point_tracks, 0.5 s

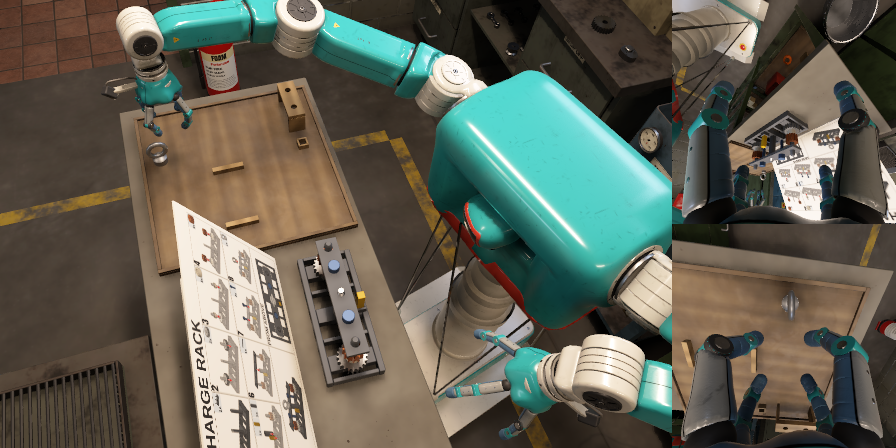R -348 -219 1140, -3 53 85, 36 -79 50, 62, tips 0 -38 123, 37 0 123, 0 37 123, -37 0 123. L 235 238 823, -38 31 87, 19 95 -25, 126, tips 0 73 123, 73 0 123, 0 -73 123, -73 0 123. Camera 1005, 3 -53 -85
0: (152.4, 73.4, 1.039)
1: (156.7, 131.2, 1.120)
2: (176.9, 104.1, 1.161)
3: (0.000, -0.038, 0.123)
4: (0.037, 0.000, 0.123)
5: (0.000, 0.037, 0.123)
6: (-0.037, 0.000, 0.123)
10: (549.4, 377.2, 0.718)
11: (504.8, 433.2, 0.805)
12: (479.6, 333.3, 0.842)
13: (0.000, 0.073, 0.123)
14: (0.073, 0.000, 0.123)
15: (0.000, -0.073, 0.123)
16: (-0.073, 0.000, 0.123)

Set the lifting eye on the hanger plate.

0: (156.6, 84.5, 1.063)
1: (160.5, 140.4, 1.144)
2: (180.2, 113.4, 1.185)
3: (0.000, -0.037, 0.123)
5: (0.000, 0.038, 0.123)
10: (548.9, 377.0, 0.719)
11: (504.3, 432.9, 0.805)
12: (479.2, 333.1, 0.842)
